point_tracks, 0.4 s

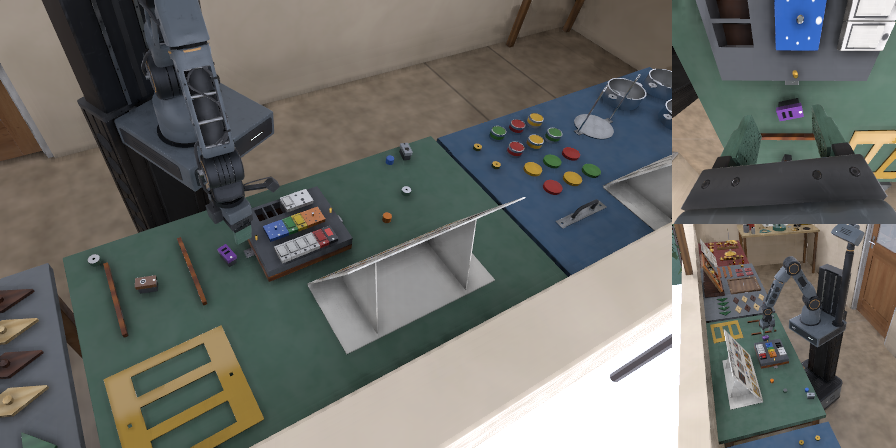R -233 5 1023, -5 62 78, 63 63 -46, 64. Base. Camera 919, 6 -62 -78
0: (226.2, 189.8, 0.929)
1: (224.0, 214.0, 1.042)
2: (243.2, 237.0, 1.004)
base: (0.000, 0.000, 0.000)

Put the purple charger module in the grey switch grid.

0: (212.4, 210.6, 0.934)
1: (210.7, 233.1, 1.046)
2: (230.8, 255.9, 1.010)
